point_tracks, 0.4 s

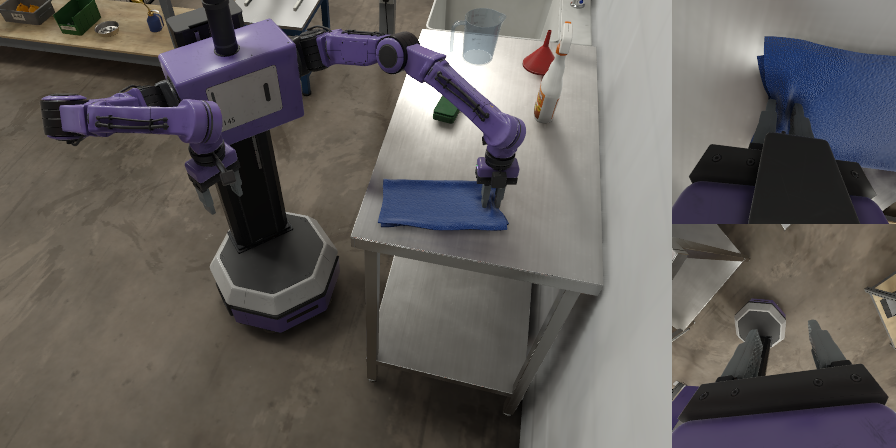R -244 -56 1145, 5 64 77, -72 56 -42, 62. L 399 -58 1365, 5 74 67, -99 -3 10, 22. Camera 1951, -5 -64 -77
0: (209.0, 155.9, 1.053)
1: (237.2, 186.8, 1.162)
2: (206.6, 207.3, 1.128)
10: (497.4, 162.2, 1.285)
11: (481.7, 200.2, 1.367)
12: (498.3, 200.6, 1.363)

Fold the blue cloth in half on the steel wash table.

0: (209.3, 156.3, 1.053)
1: (237.5, 187.1, 1.162)
2: (206.9, 207.7, 1.128)
10: (497.4, 163.2, 1.287)
11: (483.8, 201.1, 1.369)
12: (495.8, 201.4, 1.366)
